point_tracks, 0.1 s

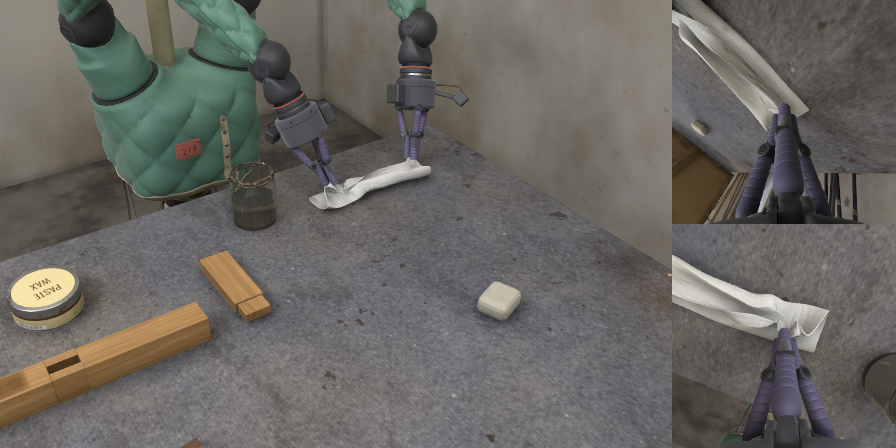R -12 -83 1371, 43 83 35, -15 45 -88, 4. L 152 -140 1455, -3 99 12, -17 -12 98, 6. Camera 749, 0 -82 -57
0: (299.7, 122.9, 1.330)
1: (329.4, 176.4, 1.382)
2: (327.4, 181.5, 1.361)
10: (413.8, 92.3, 1.441)
11: (409.4, 152.9, 1.468)
12: (412.8, 153.3, 1.443)

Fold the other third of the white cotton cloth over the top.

0: (299.8, 123.5, 1.329)
1: (328.9, 177.6, 1.379)
2: (327.2, 181.8, 1.362)
10: (414.6, 91.6, 1.441)
11: (410.7, 152.4, 1.465)
12: (413.4, 152.6, 1.445)
